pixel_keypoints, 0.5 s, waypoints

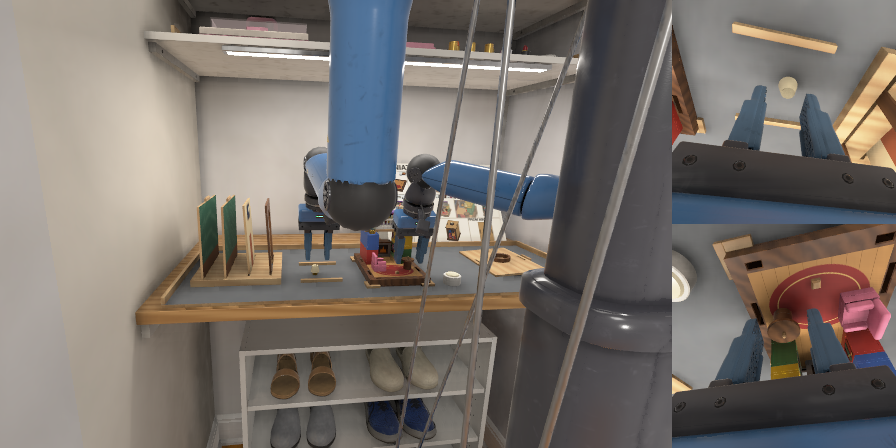R 180 82 877, -5 88 47, -99 1 -13, 45. L -46 73 868, -6 92 39, -99 0 -15, 36. Base. Camera 328, 2 -98 -22

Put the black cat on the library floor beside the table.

R603464485604532482582533478 L482474500 B500500500
